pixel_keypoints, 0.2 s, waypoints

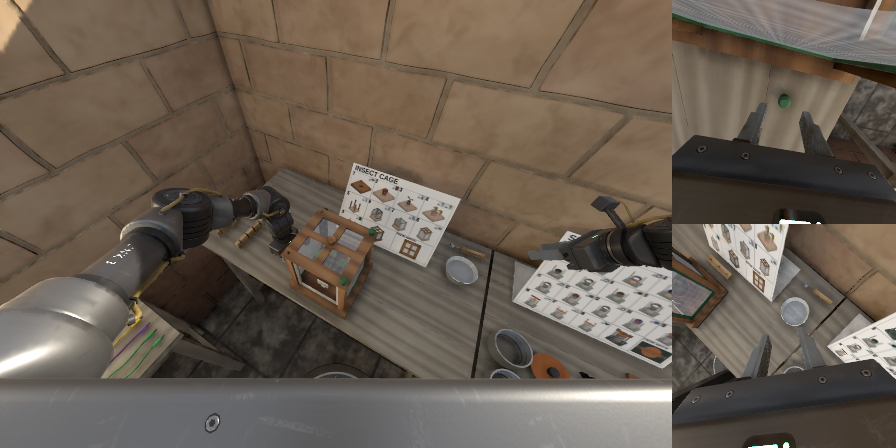R 498 67 542, -21 18 96, 91 -33 26, 38. L -181 119 869, 0 62 79, -50 68 -54, 46. Base. Head 0 52. Camera 829, 0 -62 -79

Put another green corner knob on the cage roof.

R772534500 L447521514 B500500500
